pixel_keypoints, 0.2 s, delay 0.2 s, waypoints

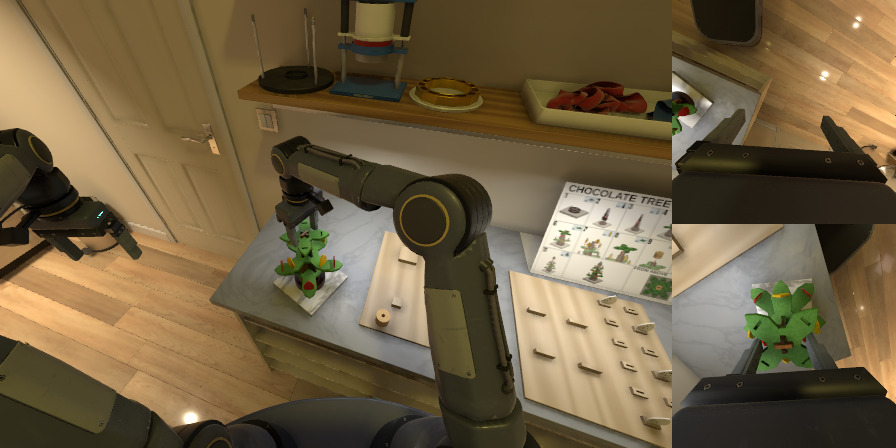R -82 25 674, 1 70 71, -64 55 -54, 63. L -474 60 535, 0 70 71, -100 2 -2, 110. Base. Camera 1586, 0 -70 -71

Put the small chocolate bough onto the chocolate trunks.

R463461505477503501457527508 L227477499238543499302541500 B500500500
